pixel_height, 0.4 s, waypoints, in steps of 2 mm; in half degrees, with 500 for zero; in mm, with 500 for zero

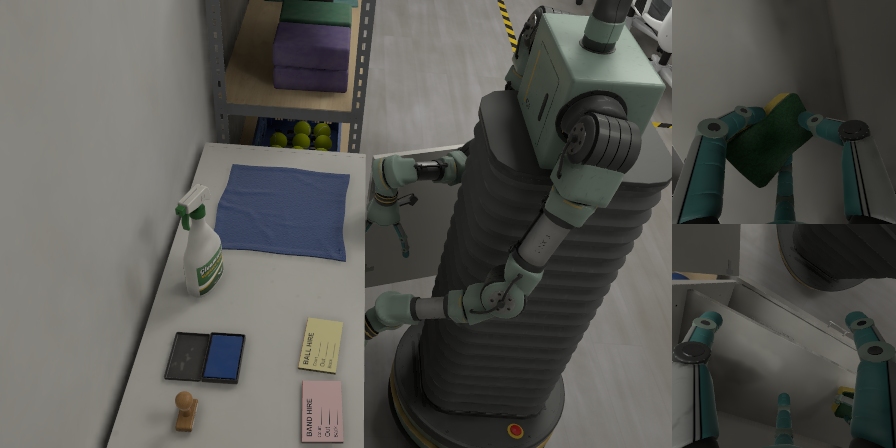R 190 1175 1173, 0 100 0, -4 0 -100, 142, tips 0 -82 147, 71 41 147, -71 41 147. L 28 1290 857, -73 66 -19, -63 -75 -17, 47, tips 0 27 146, 30 -15 147, -30 -15 147. Camera 1929, 4 69 72, 100 -6 0

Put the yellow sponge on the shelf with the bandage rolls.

R378239377500500500500 L313363314500500500485t500500500i494500499m506501499
